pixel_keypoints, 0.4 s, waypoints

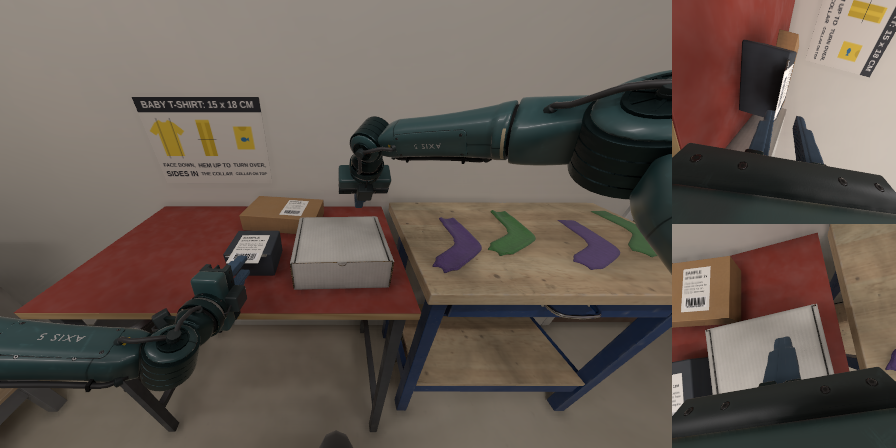R 60 -56 586, -1 45 89, 100 -1 2, 0. L -206 95 490, 7 -39 92, 0 -92 -39, 26. Base. Head 0 32. Camera 430, 0 -85 -52

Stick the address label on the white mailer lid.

R528422500516467500527466500 L370631488397557494400583493 E501501
